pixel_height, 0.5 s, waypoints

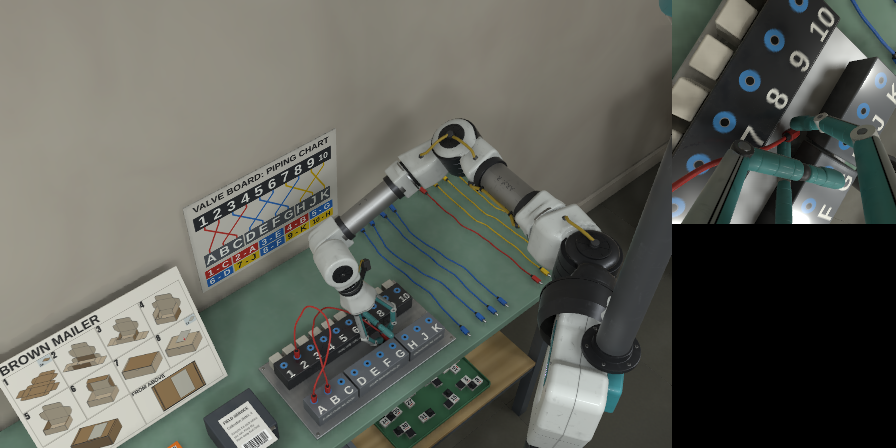R 81 1538 1043, 35 94 3, 63 -22 -74, 42, tips 0 53 155, 13 7 201, -13 7 201. Base. Camera 1565, -1 74 67, 100 2 0

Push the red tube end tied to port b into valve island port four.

R380332027500500500481t500500500i488495497m512495497 B500500500
